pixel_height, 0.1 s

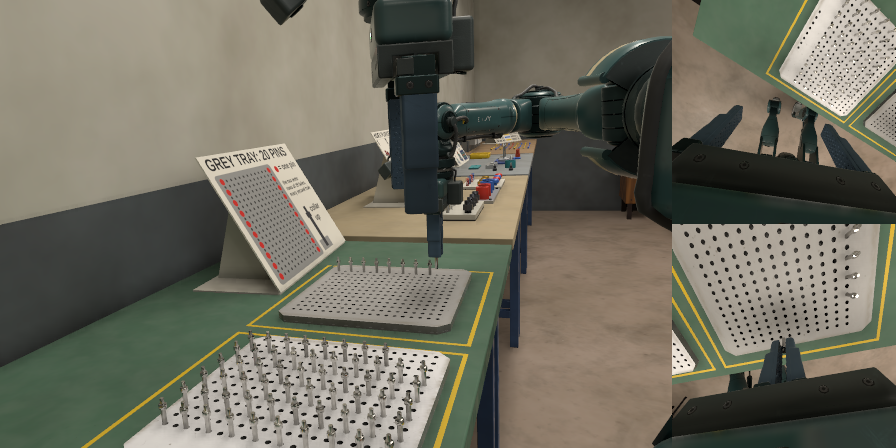R 153 224 863, 0 100 0, 35 0 94, 7. L 53 50 393, 0 100 0, 3 0 100, 110. Base. Camera 319, -1 19 98, 100 7 0

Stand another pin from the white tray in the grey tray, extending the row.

R438243091501500500493
